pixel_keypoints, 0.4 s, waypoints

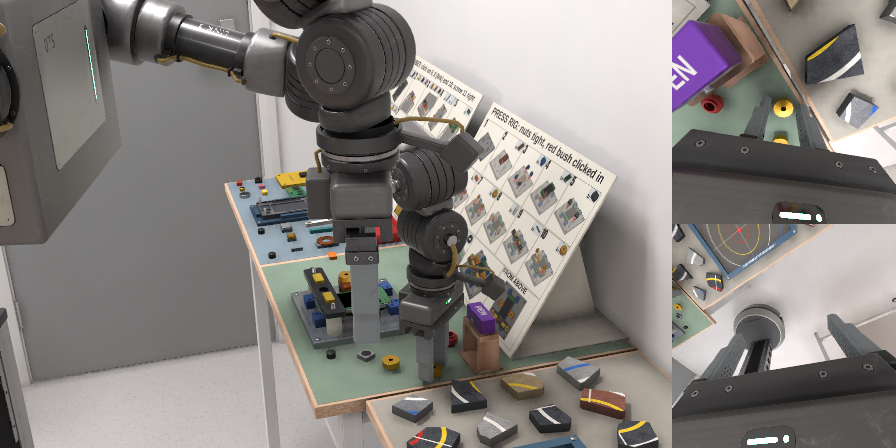R 26 61 777, 5 92 39, -2 39 -92, 110. L 137 198 1267, 5 92 39, -52 35 -78, 35. Base. Camera 699, -5 -92 -39

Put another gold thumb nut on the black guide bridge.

R523407500528555500529658500 L595594500592713510598702490 B500500500
